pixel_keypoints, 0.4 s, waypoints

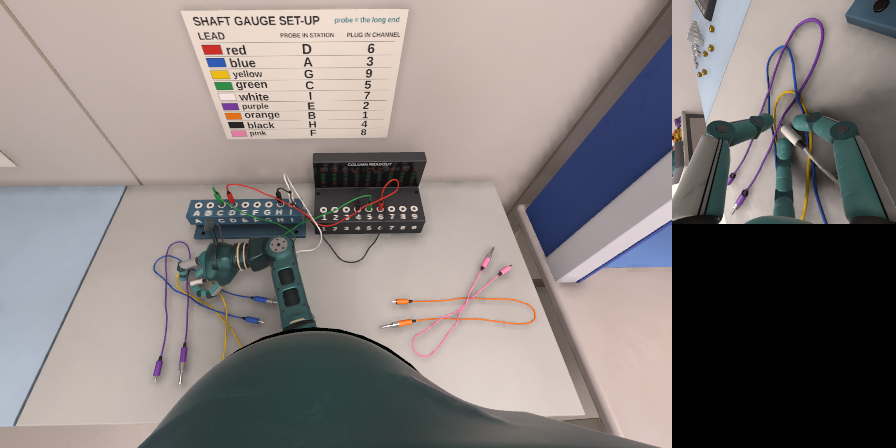R -344 134 761, -77 42 49, 64 38 67, 27, tips 0 -23 153, 18 11 152, -19 11 152. Base. Camera 1585, 0 -56 -83

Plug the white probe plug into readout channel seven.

R387554499347576494370585506t500500500i511506503m493504502 B500500500
